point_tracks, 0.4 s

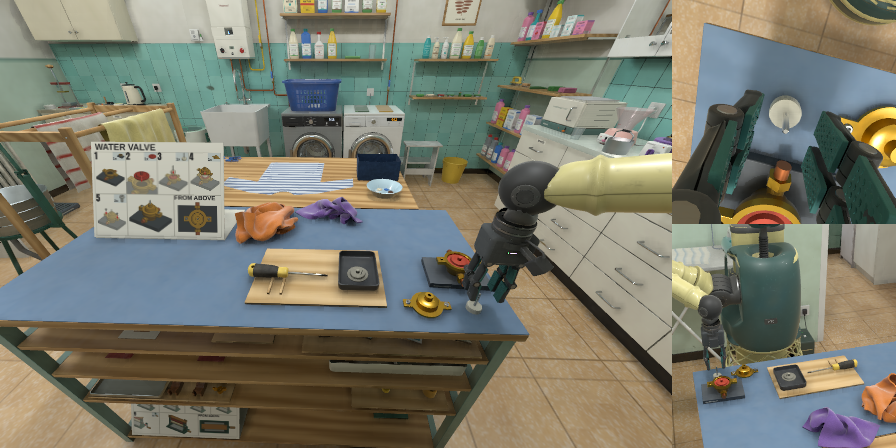R 316 135 531, 0 84 55, -100 -4 6, 43. Camera 474, 0 -84 -55
0: (503.9, 241.4, 0.466)
1: (498.3, 287.2, 0.529)
2: (467.9, 285.4, 0.533)

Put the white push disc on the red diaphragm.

0: (498.0, 252.1, 0.481)
1: (494.1, 295.3, 0.544)
2: (462.7, 293.5, 0.549)
